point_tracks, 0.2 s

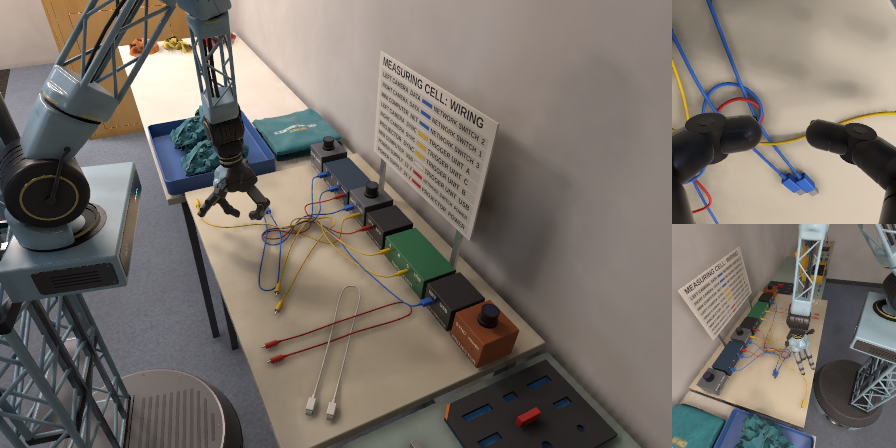R -261 -22 1356, 9 81 58, -93 -14 33, 31, tips 0 -28 158, 30 125 157, 0 26 160, -30 125 157. Base. Camera 909, 1 -79 -62
0: (235.3, 179.5, 1.286)
1: (251.9, 216.7, 1.347)
2: (236.3, 214.3, 1.364)
3: (0.000, -0.028, 0.158)
4: (0.030, 0.125, 0.157)
5: (0.000, 0.026, 0.160)
6: (-0.030, 0.125, 0.157)
base: (0.000, 0.000, 0.000)

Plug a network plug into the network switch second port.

0: (243.3, 173.4, 1.311)
1: (259.2, 208.2, 1.383)
2: (242.0, 208.4, 1.387)
4: (0.030, 0.124, 0.157)
